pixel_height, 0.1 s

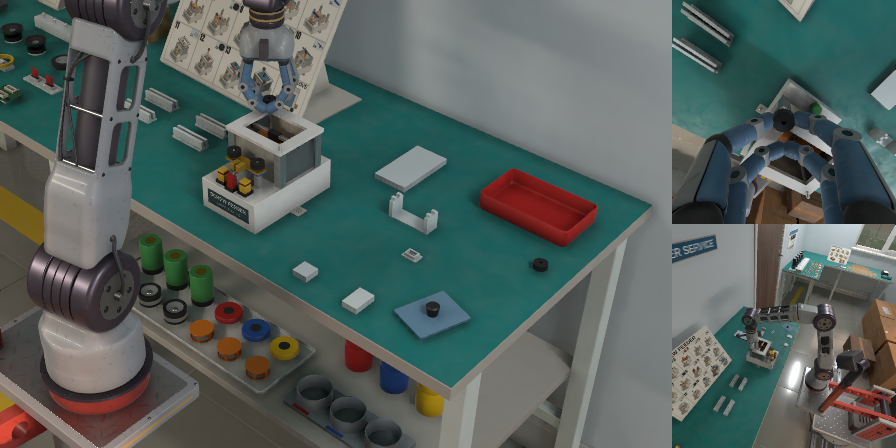R -100 947 1639, 0 100 -7, 100 0 -8, 18, tips 18 -17 147, 18 17 147, -18 5 143, -18 -5 142. Base. Camera 1100, 1 59 80, 100 -2 0

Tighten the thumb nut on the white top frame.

R265101152500521500485t500523489i498467483m500479488r500519489 B500500500
